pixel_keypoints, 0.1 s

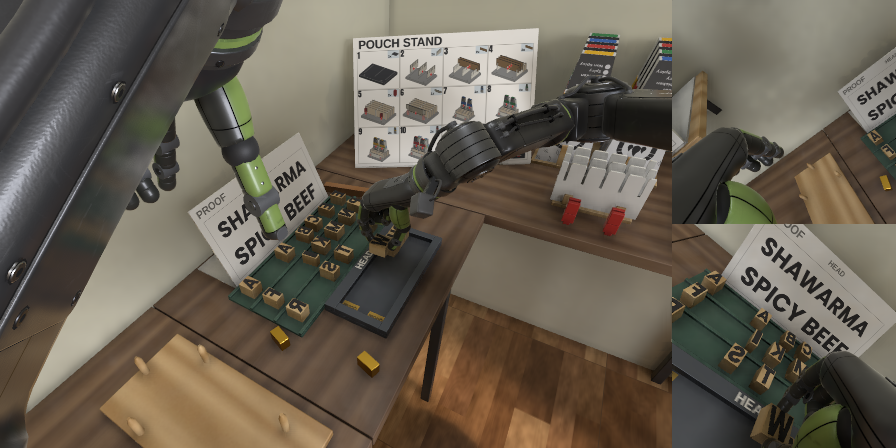R 79 27 665, 2 75 66, -85 -33 40, 13, tips 15 28 124, 16 67 125, 7 45 63, -10 41 57, -21 40 52. L -92 -17 283, 7 77 64, 85 29 -44, 96, tips 15 12 123, 21 -106 124, 4 -106 125, -13 -107 122, -28 -104 102. Base. Camera 514, -7 -77 -64

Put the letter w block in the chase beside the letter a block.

R551447505551533508541528500t501517495i502483495m500500500r499501499l500501499 L313194501 B500500500
